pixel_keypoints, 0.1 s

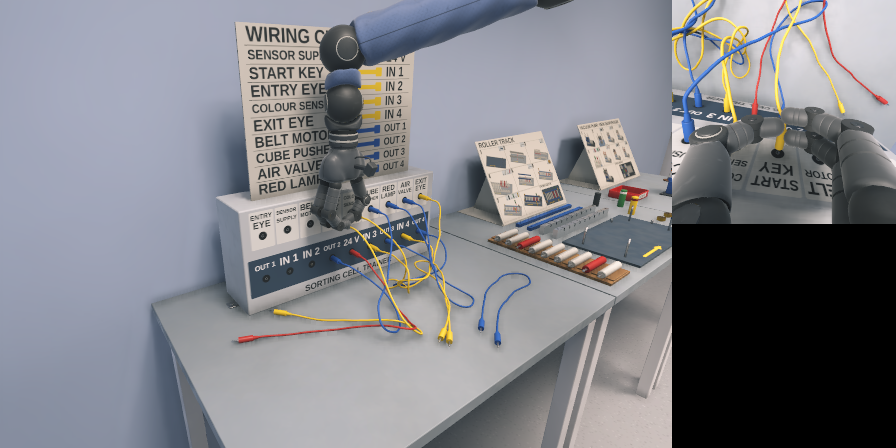R 16 4 886, 1 93 37, -73 26 -63, 0, tips 0 -11 158, 15 5 158, -15 11 160. Base. Camera 493, -1 -93 -36

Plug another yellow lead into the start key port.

R505421504509497506501501502t500509494i500496497m500491495
